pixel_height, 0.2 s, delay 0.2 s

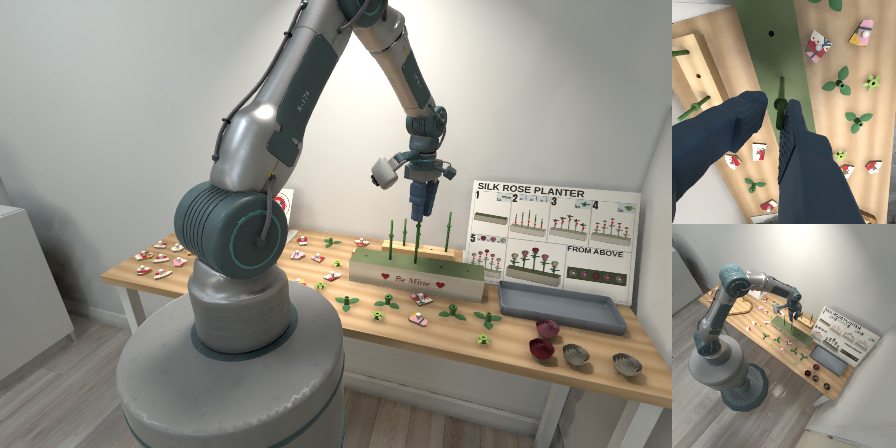R 214 383 881, 0 100 0, -75 0 -66, 17. Base. Camera 600, -1 41 91, 100 2 0

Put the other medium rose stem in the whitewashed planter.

R426196262499491500500 B500500500
